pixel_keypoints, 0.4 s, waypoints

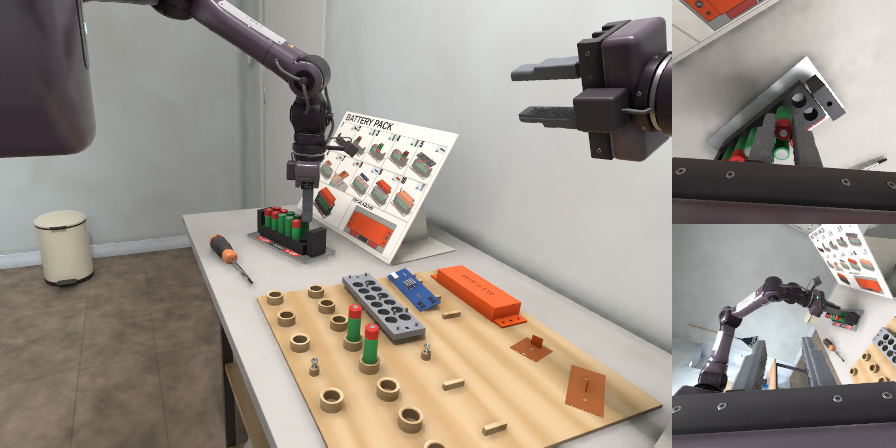R 206 -138 473, -50 -23 83, 37 81 45, 36. L -61 -21 961, -5 94 34, 0 34 -94, 17. Base. Camera 389, 5 -94 -34

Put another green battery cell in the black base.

R816303499688270501696338497 L472409504470493512470488495 B500500500
